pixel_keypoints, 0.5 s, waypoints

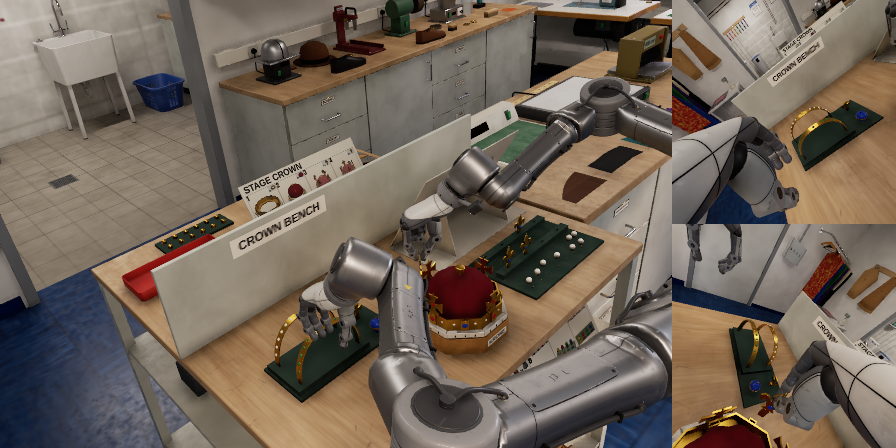R 187 71 1288, 5 86 51, -100 0 8, 0, tips 18 44 132, 18 56 133, 7 49 68, -12 46 60. L -3 200 1044, 11 86 50, 66 31 -68, 34, tips 14 -26 134, 25 -75 135, 7 -75 135, -11 -76 131. Base. Camera 1797, -11 -86 -50

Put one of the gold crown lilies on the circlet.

R583500519586567518577566518t504532483i507469481m500500500 L491582500508672498487651502t500500500i500499500r500501500 B500500500
